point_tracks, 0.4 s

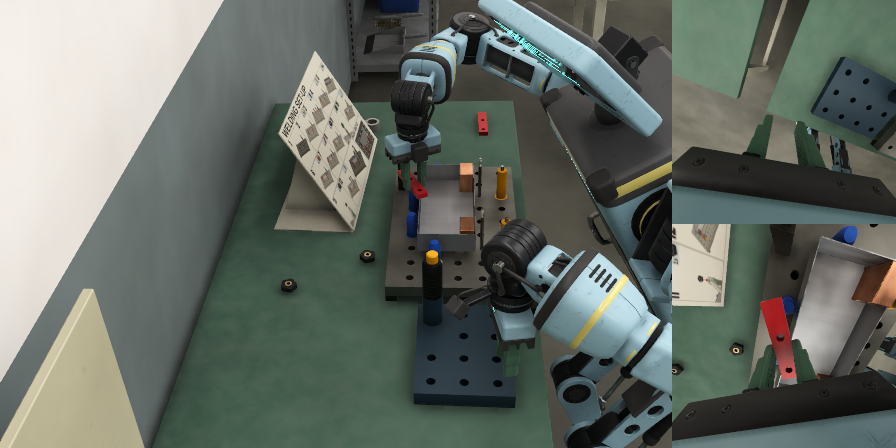R 172 -92 1840, 8 80 59, 94 -26 23, 23. L 260 206 1270, 7 81 59, -6 -58 81, 31. Base. Camera 1165, -7 -81 -59
0: (411.5, 133.9, 1.770)
1: (404.0, 183.7, 1.835)
2: (422.0, 178.7, 1.846)
10: (510.0, 298.6, 1.200)
11: (502.3, 346.3, 1.291)
12: (510.0, 370.4, 1.249)
base: (0.000, 0.000, 0.000)

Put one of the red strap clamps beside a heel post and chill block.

0: (414.0, 132.3, 1.769)
1: (408.0, 181.6, 1.835)
2: (422.0, 177.8, 1.843)
10: (514.1, 296.6, 1.199)
11: (505.7, 344.5, 1.290)
12: (513.6, 368.6, 1.249)
base: (-0.074, -0.018, -0.004)
